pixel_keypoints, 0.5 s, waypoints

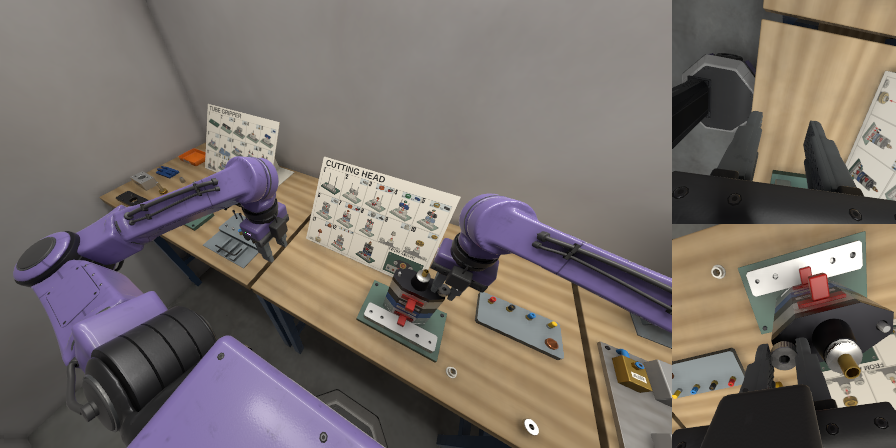R 234 139 484, 0 68 74, -84 -40 37, 24. L -152 62 557, 0 68 73, 49 -64 59, 42. Base. Camera 651, 0 -68 -73

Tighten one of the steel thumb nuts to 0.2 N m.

R630547500606605494606585504 L427484500
